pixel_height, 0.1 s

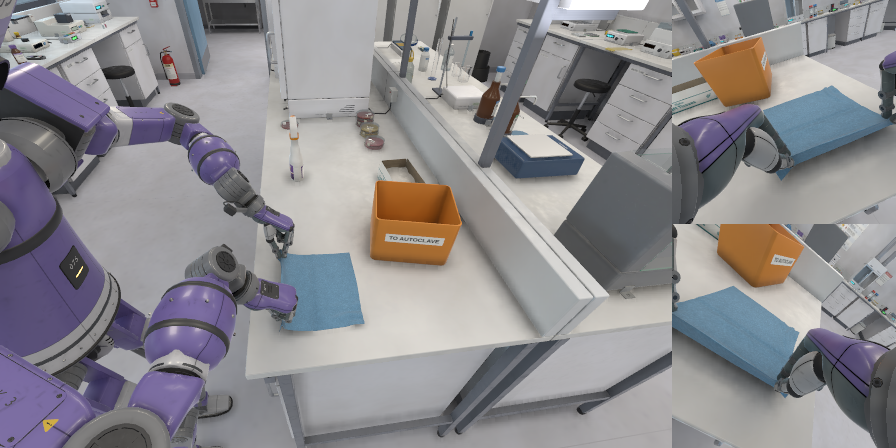R -112 625 370, -1 100 0, 99 1 13, 0, tips 15 39 125, 17 53 126, 6 45 63, -10 43 56. L -137 626 559, 4 94 -34, -99 0 -13, 0, tips 16 -39 125, 16 -53 126, 6 -45 63, -10 -43 56. Camera 673, 1 68 74, 100 -2 0

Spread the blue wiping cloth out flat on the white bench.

R282319029500500501500t501515495i502485495m500499500r500500500 L281257029500501501500t500485495i502515495m500500501r500500500
